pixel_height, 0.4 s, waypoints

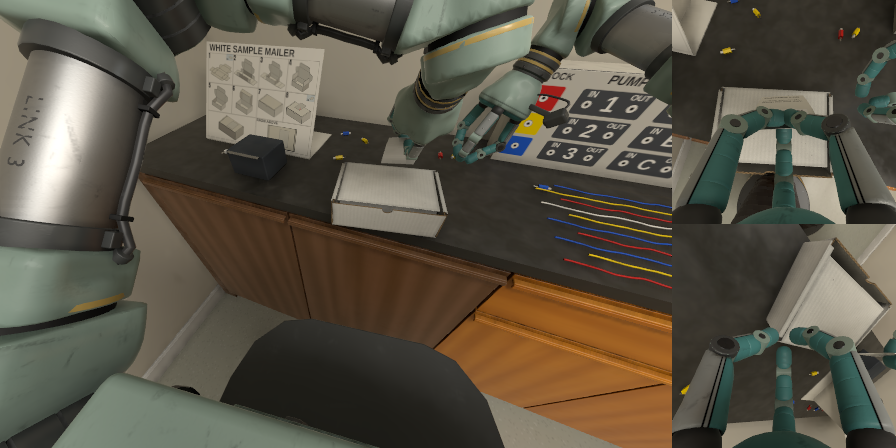R 272 239 436, -36 93 -7, -92 -34 20, 14, tips 0 -15 146, 13 8 147, -13 7 147. L 139 195 415, 9 72 69, 90 -35 25, 0, tips 0 6 143, 5 -3 142, -7 -4 143. Base. Head 13 46. Camera 378, 0 72 69, 100 0 0

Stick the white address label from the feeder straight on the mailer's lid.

R453154133500499499501t500500501i500500500m500500500 L405158148502505501511t500484490i481511485m519512485 B500500500
